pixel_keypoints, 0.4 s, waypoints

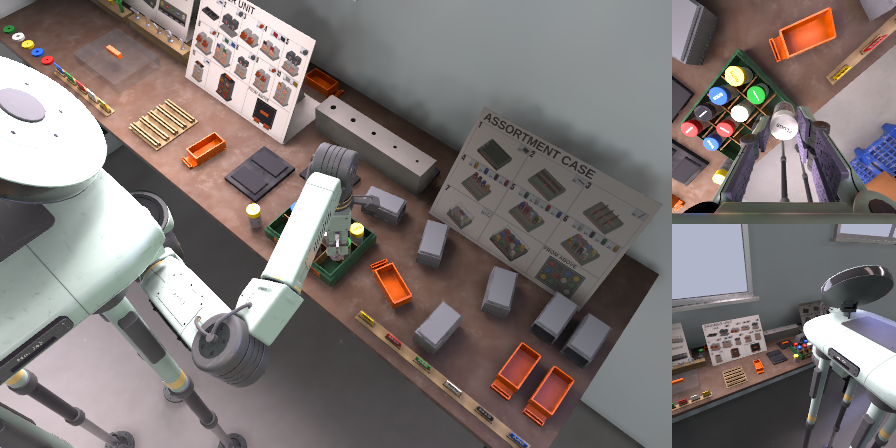R 1 34 1164, 1 56 83, 6 82 -56, 32. Base. Camera 1143, 0 -56 -83

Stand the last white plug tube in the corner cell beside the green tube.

R492474520492508517493535521 B500500500
